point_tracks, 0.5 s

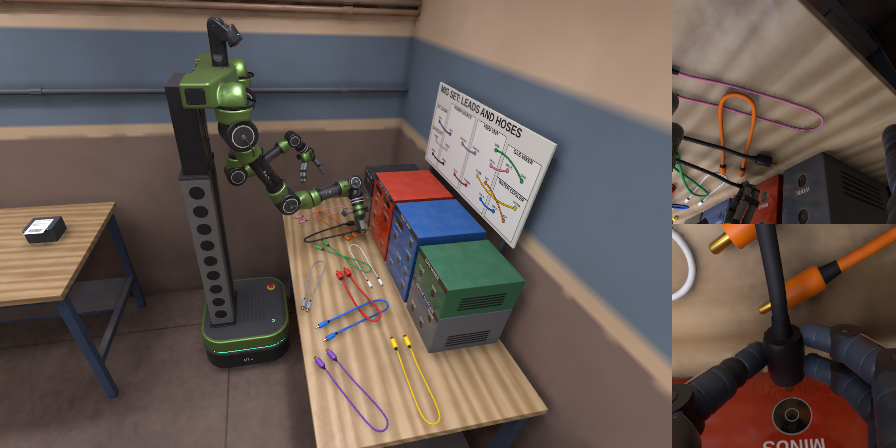R 126 29 1767, 14 80 59, -20 -56 81, 19, tips 0 -18 145, 12 18 146, -12 18 146. L -127 -267 1977, 23 92 31, 69 -38 62, 126, tips 0 75 146, 12 -74 147, -12 -74 147. Base. Camera 1061, 4 -83 -56
0: (357.9, 209.0, 1.697)
1: (361.5, 231.0, 1.751)
2: (359.4, 226.6, 1.783)
3: (0.000, -0.018, 0.145)
4: (0.012, 0.018, 0.146)
5: (-0.012, 0.018, 0.146)
10: (306.6, 153.9, 1.939)
11: (321.5, 171.2, 2.022)
12: (302.4, 179.1, 1.932)
13: (0.000, 0.075, 0.146)
14: (0.012, -0.074, 0.147)
15: (-0.012, -0.074, 0.147)
base: (0.000, 0.000, 0.000)

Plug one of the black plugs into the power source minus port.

0: (361.6, 207.7, 1.697)
1: (364.6, 228.9, 1.757)
2: (363.3, 226.2, 1.777)
3: (0.000, 0.008, 0.133)
4: (0.012, -0.003, 0.137)
5: (-0.012, -0.001, 0.138)
10: (306.7, 153.9, 1.940)
11: (321.5, 171.3, 2.022)
12: (302.4, 179.1, 1.932)
